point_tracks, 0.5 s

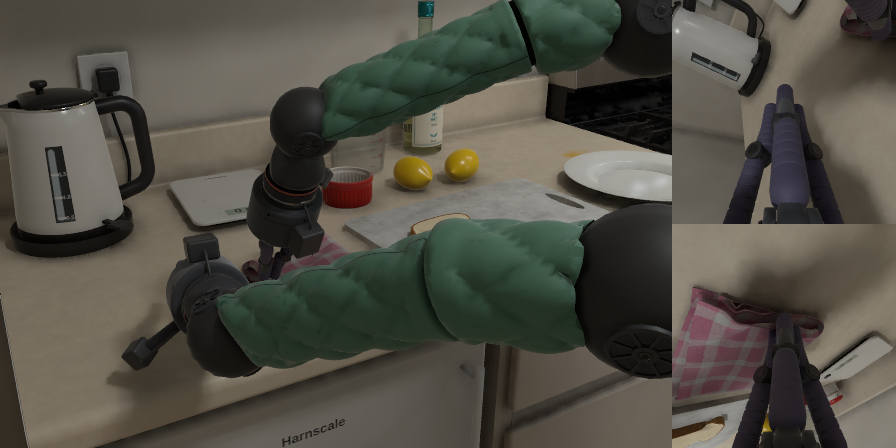R -88 63 915, -23 70 68, -97 -13 -20, 4. L -170 56 846, -32 -16 93, 87 35 36, 13. Camera 443, -2 -92 -39
0: (283.6, 205.9, 0.834)
1: (275.9, 273.2, 0.918)
2: (257.1, 271.1, 0.913)
10: (208.2, 295.7, 0.734)
11: (205.5, 274.4, 0.852)
12: (179.4, 265.5, 0.840)

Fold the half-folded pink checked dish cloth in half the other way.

0: (280.8, 208.6, 0.836)
1: (274.0, 275.4, 0.921)
2: (253.7, 273.1, 0.915)
10: (208.4, 295.5, 0.733)
11: (205.7, 274.1, 0.851)
12: (179.7, 265.2, 0.839)
